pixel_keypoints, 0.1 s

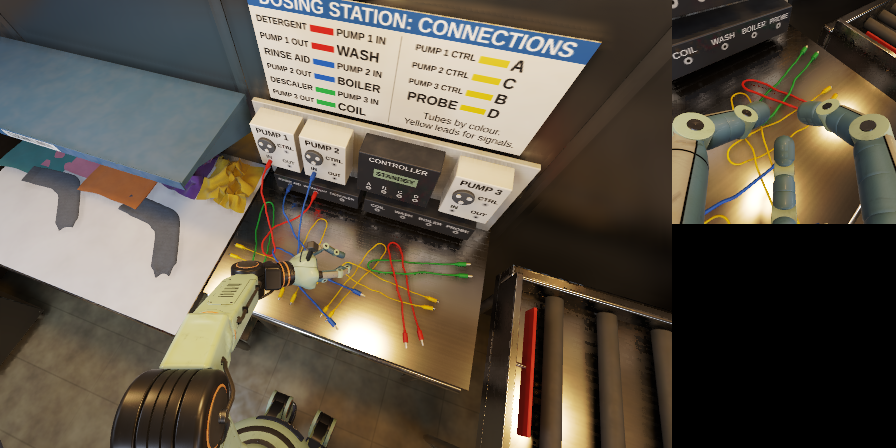R 16 106 838, 85 -8 52, 21 96 -19, 26, tips 0 -21 147, 18 10 147, -18 11 147. Base. Camera 1909, -2 -48 -88

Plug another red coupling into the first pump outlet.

R466570502506549500509575499t500500500i500500500m500500500 B500500500
